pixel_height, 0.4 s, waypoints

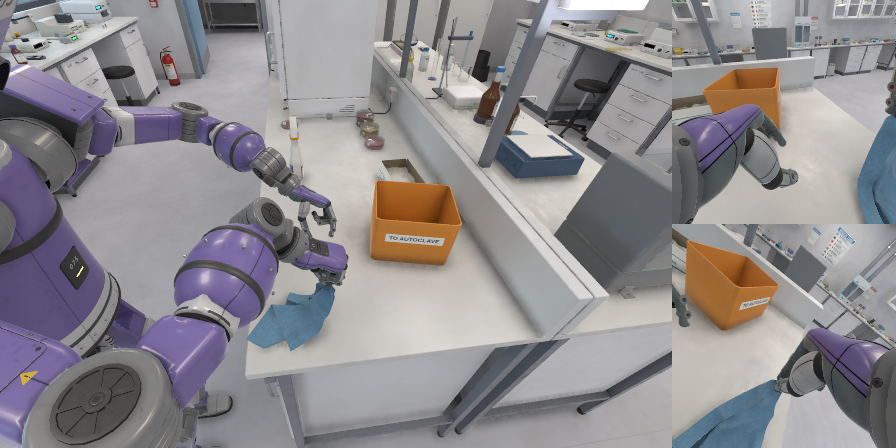R -4 518 389, 8 100 1, 99 -8 13, 0, tips 15 39 125, 16 52 126, 6 45 63, -11 43 55. L -31 565 577, 14 85 -50, -98 7 -17, 26, tips 14 -19 124, 16 -75 126, 6 -44 74, -10 -40 66. Camera 673, 1 68 74, 100 -2 0

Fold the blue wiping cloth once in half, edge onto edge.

R324258214501500498501t502516494i503485495m500500500r500500500 L315232113479503500501t500501500i500500500m500500500r500500500
